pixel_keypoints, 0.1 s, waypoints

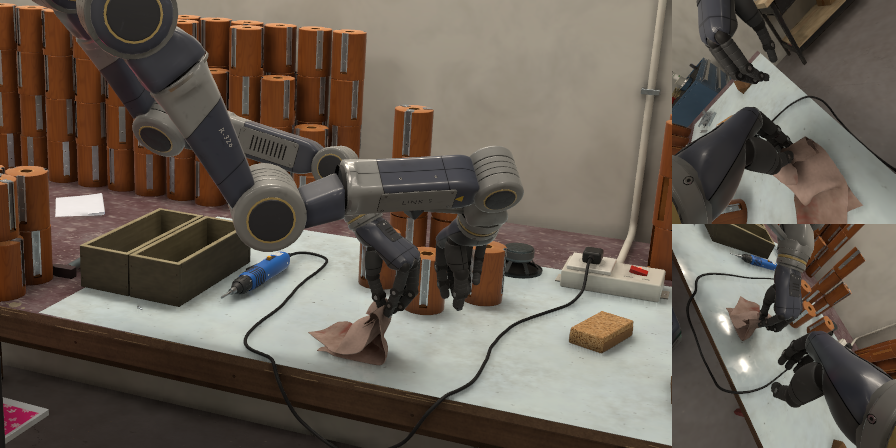R 172 104 1567, 1 95 31, -19 -31 93, 29, tips 15 25 124, 21 69 125, 4 69 126, -13 69 122, -27 71 110. L 83 131 1690, -4 95 30, -87 -18 46, 0, tips 14 -38 124, 22 -50 126, 4 -51 125, -13 -47 122, -28 -49 109. Camera 718, 4 -95 -30

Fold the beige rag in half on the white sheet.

R633495487635622489626605486t500500500i500500500m500500500r500500500l500500500 L558486493548592494560596494t501493498i499505499m500500500r500499500l500500500
